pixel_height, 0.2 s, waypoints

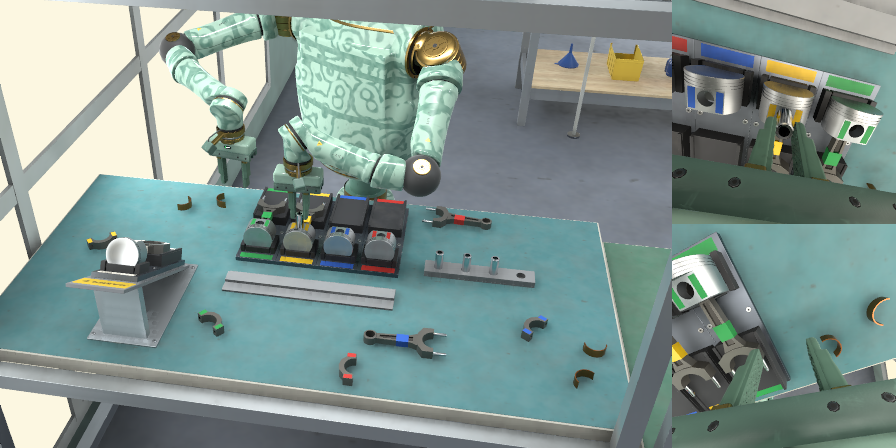R -247 1023 1672, 1 100 0, -94 1 33, 50. L -79 1035 1542, 0 100 0, -99 0 16, 19. Base. Camera 1152, 0 57 82, 100 -1 0

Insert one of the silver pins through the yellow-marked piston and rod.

R234179129 L299214112500500500481
